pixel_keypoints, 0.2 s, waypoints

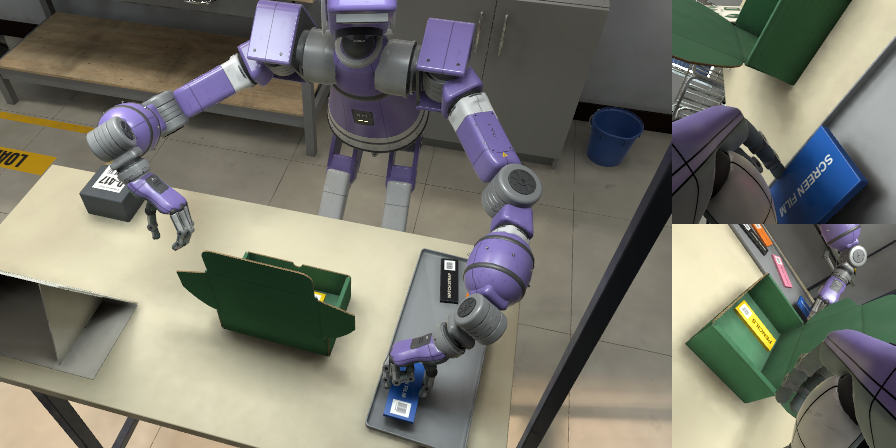R -340 25 1236, -9 88 47, 95 21 -21, 43, tips 15 18 124, 21 75 125, 4 76 125, -12 76 122. L 133 314 1162, -11 90 42, 96 21 -19, 35, tips 14 -12 124, 15 -79 125, 6 -45 63, -10 -43 55. Base. Camera 1916, -2 -67 -74

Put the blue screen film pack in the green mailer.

R331437500319512501348523499t500501500i500500500m500500501r500500500 L578651491577732493558725490t502478497i501520497m500500500r500501501 B500500500
